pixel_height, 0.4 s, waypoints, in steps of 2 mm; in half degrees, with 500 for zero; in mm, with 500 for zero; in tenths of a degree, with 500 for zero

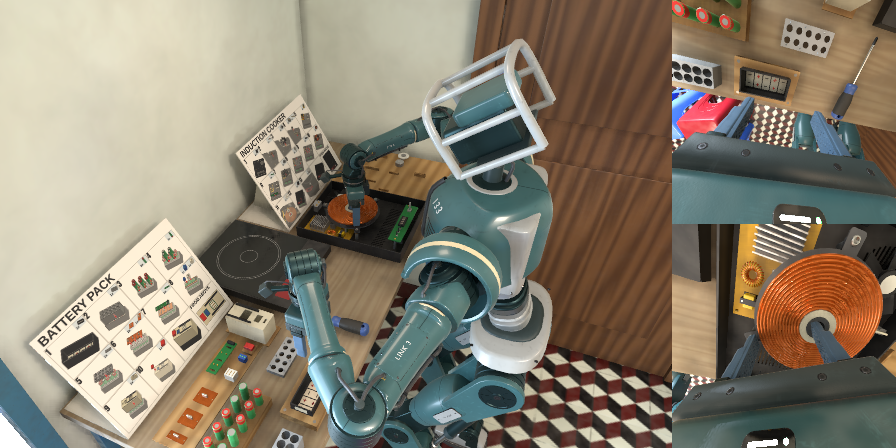R 16 985 1242, 0 100 0, -11 0 99, 73. L -91 886 698, 0 100 1, 40 -1 92, 80. Base. Camera 1856, -3 64 77, 100 4 0

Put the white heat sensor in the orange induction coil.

R354208442500498499460 L310334485
